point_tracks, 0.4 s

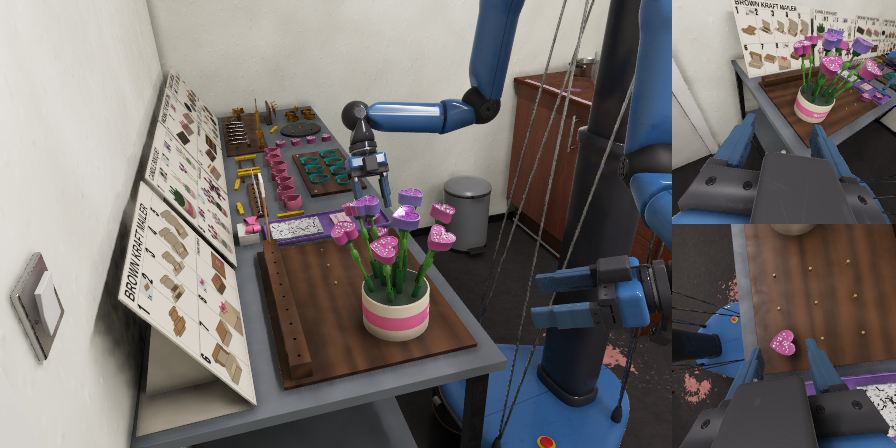R 94 -46 1234, 19 98 -3, -96 18 -20, 57. L 295 107 716, -83 19 52, 39 -46 80, 73. Base. Camera 660, -6 -88 -48
0: (363.8, 156.1, 1.238)
1: (388.1, 201.3, 1.241)
2: (358.4, 206.8, 1.226)
10: (640.4, 288.8, 0.653)
11: (545.2, 280.7, 0.753)
12: (540.9, 318.6, 0.679)
base: (0.000, 0.000, 0.000)

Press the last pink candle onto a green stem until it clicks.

0: (368.5, 166.5, 1.249)
1: (391.8, 211.8, 1.253)
2: (362.1, 216.9, 1.239)
10: (640.2, 289.0, 0.653)
11: (545.1, 280.9, 0.753)
12: (540.7, 318.9, 0.679)
